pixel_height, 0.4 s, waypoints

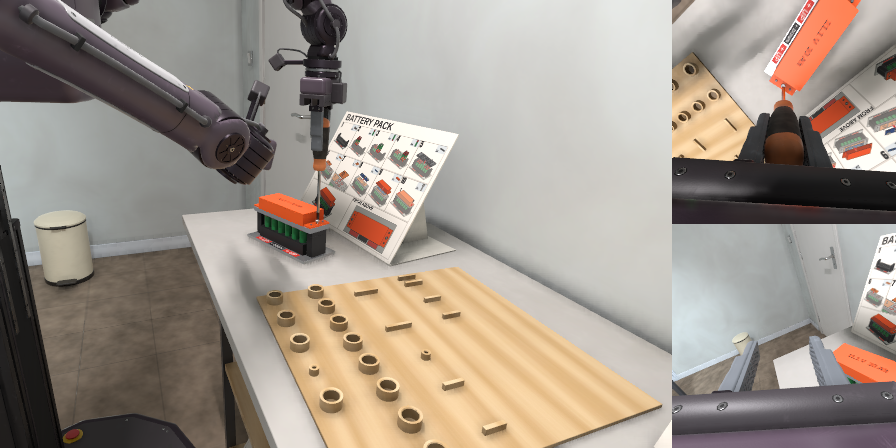R -172 137 794, -25 9 96, 94 26 22, 52. L -24 146 867, 0 100 1, 28 -1 96, 29. Base. Camera 389, 2 34 94, 100 -5 0

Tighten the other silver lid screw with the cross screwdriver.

R234140252 L319146235500548499471 B500500500
